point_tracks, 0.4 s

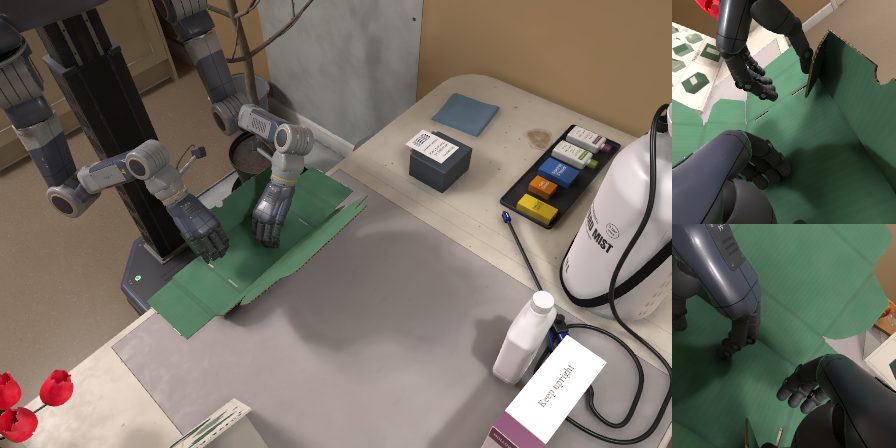R -283 42 1181, 6 63 78, 75 48 -45, 45, tips 16 18 124, 21 77 126, 4 78 125, -13 79 122, -28 80 109. L -154 16 1241, 6 65 76, 55 -66 52, 46, tips 15 -17 124, 21 -78 126, 4 -78 125, -12 -78 122, -27 -80 109. Base. Camera 1719, -6 -64 -76
0: (198.2, 207.4, 1.088)
1: (203.3, 234.3, 1.195)
2: (221.4, 248.4, 1.166)
3: (0.016, 0.018, 0.124)
4: (0.021, 0.077, 0.126)
5: (0.004, 0.078, 0.125)
6: (-0.013, 0.079, 0.122)
7: (-0.028, 0.080, 0.109)
10: (262.9, 195.8, 1.150)
11: (279.7, 220.8, 1.258)
12: (263.0, 239.0, 1.224)
13: (0.015, -0.017, 0.124)
14: (0.021, -0.078, 0.126)
15: (0.004, -0.078, 0.125)
16: (-0.012, -0.078, 0.122)
17: (-0.027, -0.080, 0.109)
base: (0.000, 0.000, 0.000)

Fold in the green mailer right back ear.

0: (161.4, 221.9, 1.037)
1: (182.0, 249.4, 1.145)
2: (199.4, 261.5, 1.106)
3: (0.015, 0.015, 0.124)
6: (-0.012, 0.078, 0.122)
10: (262.8, 198.5, 1.158)
11: (279.9, 222.0, 1.267)
12: (263.1, 240.8, 1.234)
13: (0.015, -0.016, 0.124)
14: (0.022, -0.078, 0.125)
15: (0.005, -0.078, 0.125)
